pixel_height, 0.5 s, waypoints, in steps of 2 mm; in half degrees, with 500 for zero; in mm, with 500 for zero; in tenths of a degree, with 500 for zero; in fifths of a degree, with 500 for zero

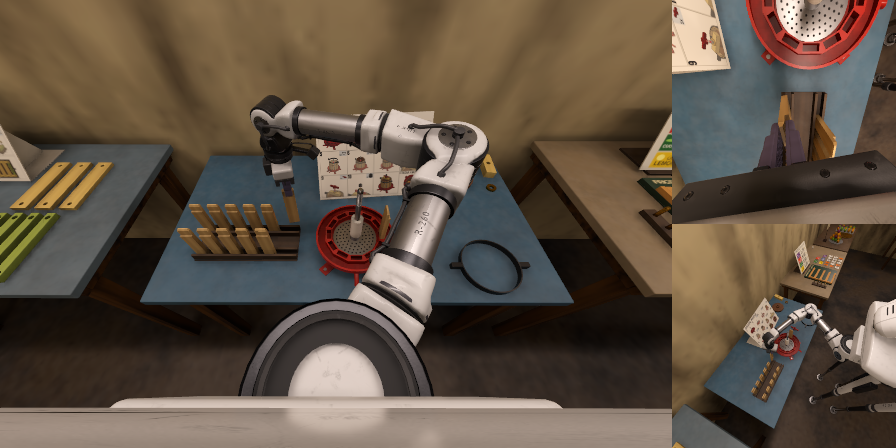R -138 495 473, 0 100 0, 22 0 -98, 7. Base. Head 0 54. Camera 1465, 0 81 58, 100 0 0

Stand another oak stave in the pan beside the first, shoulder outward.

R327175500500401500493 B500500500
